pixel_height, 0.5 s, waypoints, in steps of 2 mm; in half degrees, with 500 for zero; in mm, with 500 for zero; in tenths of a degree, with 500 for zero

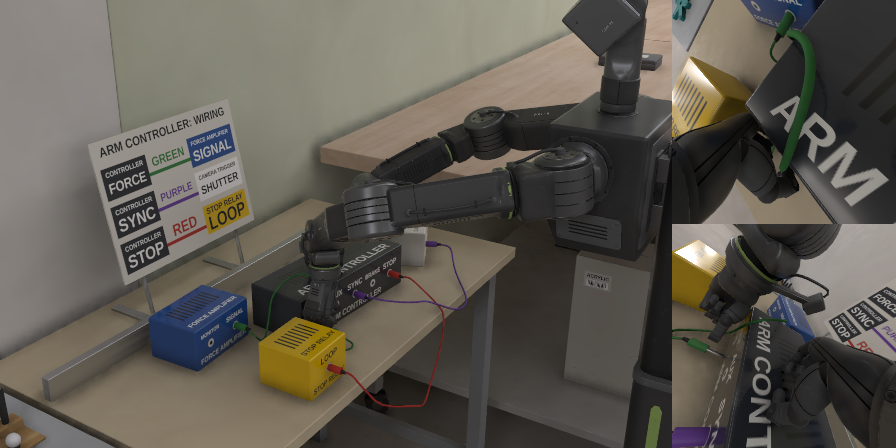R -37 817 1671, -12 99 -6, -89 -13 -43, 14, tips 14 21 90, 14 58 92, 5 37 63, -8 33 55, -18 33 50. L -22 881 1551, 40 86 31, 54 -50 68, 9, tips 13 -24 91, 15 -52 91, 6 -38 53, -8 -37 46, -18 -35 42. Base. Camera 1736, 0 39 92, 100 1 0

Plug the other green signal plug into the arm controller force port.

R322275454499501500504t501495505i500501500m500500500r500501499l501499500 L330324430501500500499t501500500i500498501m500501508r500502507l501502506 B500500500
